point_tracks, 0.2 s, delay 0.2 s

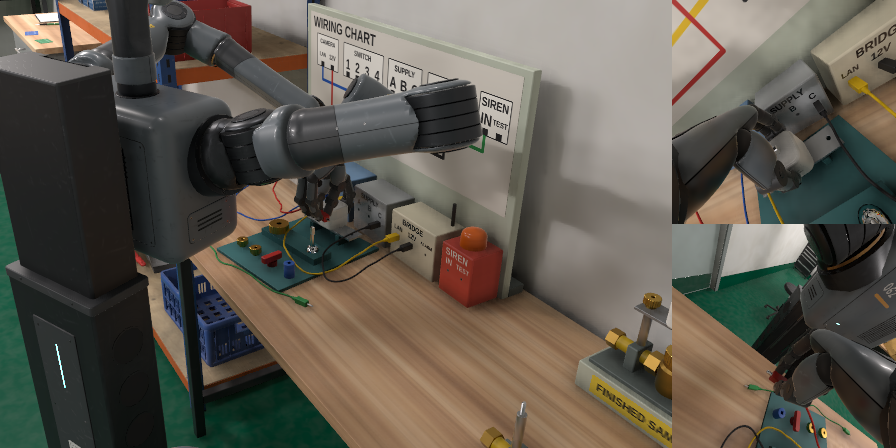R -25 -25 1276, -2 89 45, -83 24 -50, 7, tips 16 35 123, 25 59 124, 6 58 124, -14 43 56. L -8 -32 1564, -2 89 45, -77 28 -57, 51, tips 17 -14 124, 27 -82 125, 6 -82 125, -13 -40 62. Base. Camera 747, 2 -89 -45
0: (321.8, 148.7, 1.222)
1: (327.4, 208.1, 1.283)
2: (315.0, 211.4, 1.269)
3: (0.016, 0.035, 0.123)
4: (0.025, 0.059, 0.124)
5: (0.006, 0.058, 0.124)
6: (-0.014, 0.043, 0.056)
10: (332.3, 159.5, 1.510)
11: (319.2, 213.1, 1.544)
12: (343.6, 204.8, 1.585)
13: (0.017, -0.014, 0.124)
14: (0.027, -0.082, 0.125)
15: (0.006, -0.082, 0.125)
16: (-0.013, -0.040, 0.062)
base: (0.000, 0.000, 0.000)

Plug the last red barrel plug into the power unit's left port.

0: (321.5, 148.9, 1.222)
1: (325.5, 208.7, 1.281)
2: (316.4, 211.2, 1.271)
3: (0.020, 0.058, 0.114)
4: (0.024, 0.047, 0.120)
5: (0.006, 0.048, 0.119)
6: (-0.013, 0.043, 0.056)
10: (332.5, 161.8, 1.494)
11: (321.2, 214.7, 1.534)
12: (341.9, 208.6, 1.563)
13: (0.017, -0.026, 0.123)
14: (0.026, -0.075, 0.125)
15: (0.006, -0.075, 0.124)
16: (-0.013, -0.041, 0.057)
